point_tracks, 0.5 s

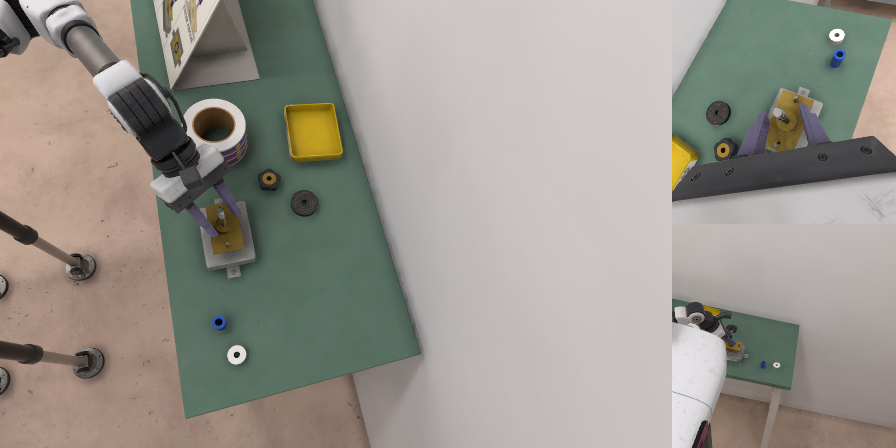R -196 -8 739, 35 69 63, -66 66 -36, 44. Camera 805, 15 -35 -92
0: (181.8, 164.5, 0.664)
1: (235.3, 206.8, 0.751)
2: (207.5, 230.9, 0.728)

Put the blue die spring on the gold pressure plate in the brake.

0: (165.2, 151.1, 0.570)
1: (228.6, 199.9, 0.657)
2: (200.0, 226.7, 0.636)
